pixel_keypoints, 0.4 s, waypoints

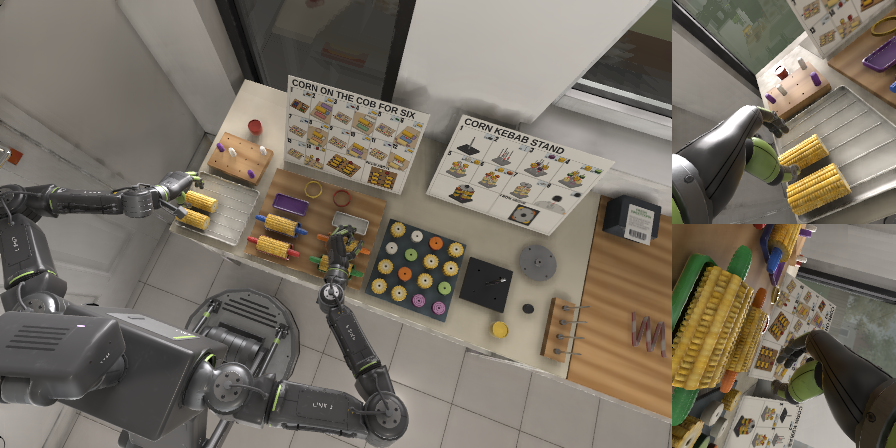R 58 41 1068, 71 -40 58, -60 -77 22, 26, tips 15 27 124, 24 67 125, 6 68 125, -10 40 66, -21 39 60. L -443 -90 1128, 3 27 96, -36 90 -24, 52, tips 15 -13 125, 24 -81 125, 7 -81 125, -10 -40 66, -22 -39 59. Base. Camera 1159, 0 -26 -96

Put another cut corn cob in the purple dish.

R489546500524530499513509501t501499500i500500500m500500500r500500500l500500500 L348445553358482547370448548t500500500i500500500m500500500l500500500 B500500500
